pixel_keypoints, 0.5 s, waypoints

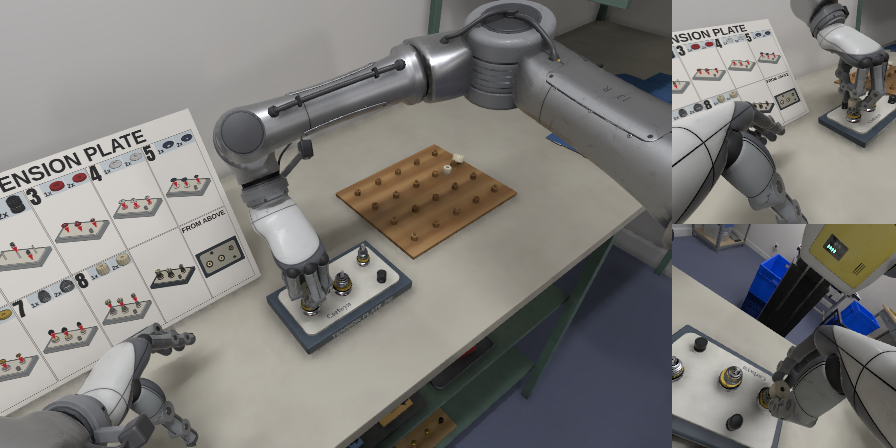R -41 94 670, 4 73 68, 53 56 -64, 20, tips 15 31 134, 26 66 136, 7 67 136, -11 44 71. L -186 201 564, 41 46 79, 32 74 -60, 104, tips 9 10 133, 25 -112 135, 6 -113 135, -11 -113 131. Base. Camera 601, -4 -73 -68

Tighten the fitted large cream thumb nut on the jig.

R464505502468585494474601509t501510497i499493498m499494498r500500497 L274707500
